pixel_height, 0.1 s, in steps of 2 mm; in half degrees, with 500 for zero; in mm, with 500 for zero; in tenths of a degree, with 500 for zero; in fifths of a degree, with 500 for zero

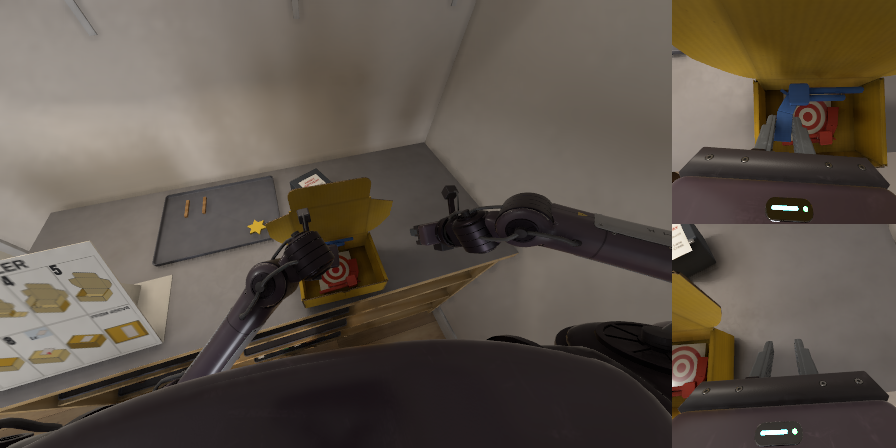R 237 525 350, -14 82 56, 97 1 23, 30. L -57 526 257, -6 92 40, 99 1 13, 23. Base. Head -9 54. Camera 1440, 0 81 58, 100 0 0

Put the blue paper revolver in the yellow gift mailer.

R419230458 L317262445501500499494 B500500500
